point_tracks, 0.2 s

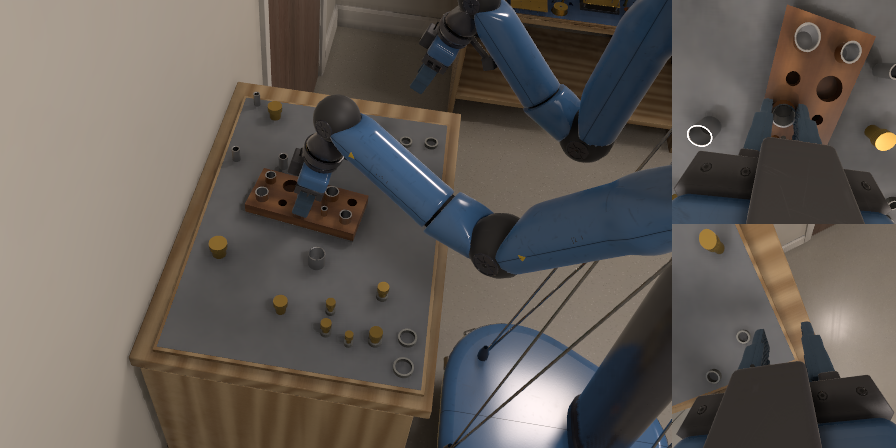R 172 -289 1469, -35 48 80, 39 -71 59, 40. L -58 -39 1334, -27 56 78, 21 -76 62, 27. Base. Camera 1070, 4 -63 -78
0: (450.4, 36.2, 1.372)
1: (416.8, 86.5, 1.451)
2: (426.3, 68.6, 1.486)
10: (319.4, 159.2, 1.240)
11: (305.8, 191.7, 1.348)
12: (299.5, 210.9, 1.319)
base: (0.000, 0.000, 0.000)

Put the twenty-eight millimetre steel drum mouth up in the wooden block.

0: (450.3, 36.2, 1.372)
1: (416.7, 86.5, 1.451)
2: (426.2, 68.6, 1.486)
10: (319.2, 159.2, 1.240)
11: (306.6, 188.7, 1.353)
12: (298.4, 214.0, 1.315)
